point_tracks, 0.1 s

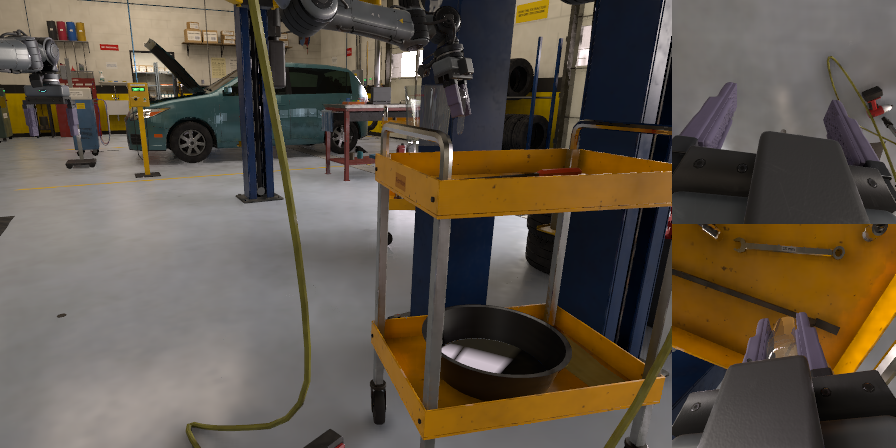R 301 -272 1090, 22 97 5, -69 19 -70, 26. L -781 -257 1252, 0 96 27, 99 -3 12, 94. Base. Camera 982, 0 -96 -27
0: (449.4, 61.1, 1.084)
1: (464.4, 110.3, 1.106)
2: (454.8, 110.6, 1.074)
10: (45.6, 85.1, 1.219)
11: (74.9, 130.2, 1.258)
12: (31.2, 130.6, 1.245)
base: (0.000, 0.000, 0.000)

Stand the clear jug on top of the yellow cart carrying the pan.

0: (447.8, 76.9, 1.094)
1: (460.1, 125.5, 1.108)
2: (456.0, 125.9, 1.094)
10: (45.8, 85.1, 1.219)
11: (75.1, 130.2, 1.259)
12: (31.4, 130.6, 1.245)
